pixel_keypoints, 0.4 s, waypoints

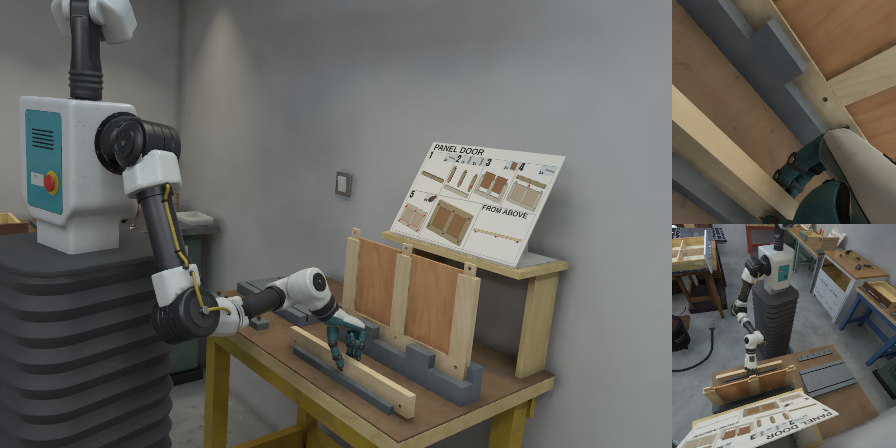R 27 327 1340, 9 100 -1, 78 -7 62, 14, tips 15 27 125, 24 56 126, 6 56 126, -10 40 59, -21 40 53. Base. Camera 607, 8 -98 -19

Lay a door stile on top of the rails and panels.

R506618497508693500514691494t501517496i498489496m499491496r500501498l500501499 B500500500
